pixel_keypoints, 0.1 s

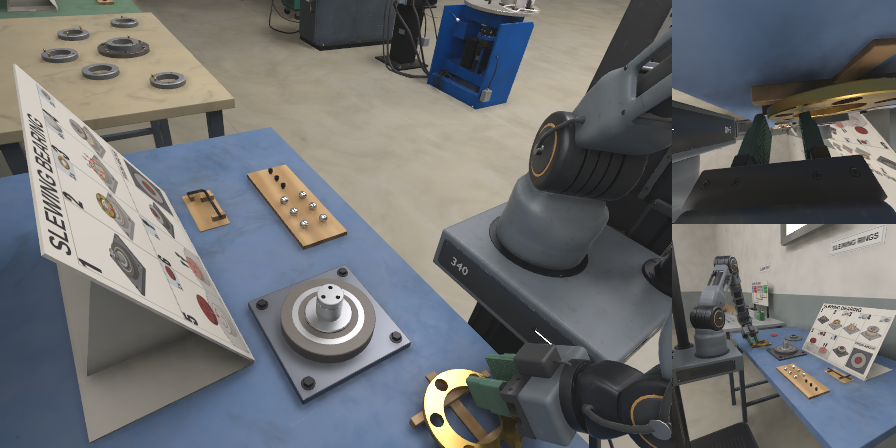R 191 193 500, -54 18 82, -73 39 -57, 36. Base. Camera 482, 8 -77 -63

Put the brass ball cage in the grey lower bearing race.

R755758503663714503640755503 B500500500
